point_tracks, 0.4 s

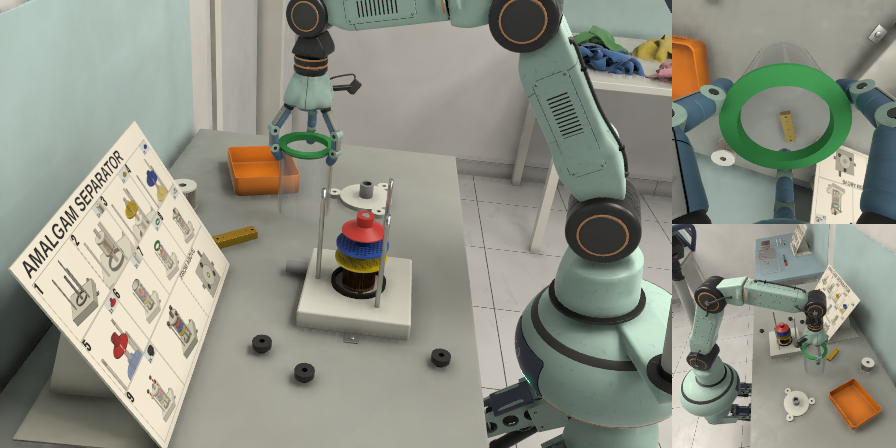R -55 -140 1250, -7 86 50, -11 49 -86, 94, tips 0 -56 146, 47 27 147, -47 28 147. Base. Camera 685, 7 -86 -51
0: (308.7, 86.4, 1.189)
1: (309.9, 136.7, 1.299)
2: (301.1, 160.9, 1.200)
3: (0.000, -0.056, 0.146)
4: (0.047, 0.027, 0.147)
5: (-0.047, 0.028, 0.147)
base: (0.000, 0.000, 0.000)

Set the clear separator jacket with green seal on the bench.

0: (306.7, 104.0, 1.211)
1: (307.3, 153.2, 1.315)
2: (299.5, 175.2, 1.229)
3: (0.000, -0.028, 0.143)
4: (0.011, 0.006, 0.137)
5: (-0.010, 0.006, 0.137)
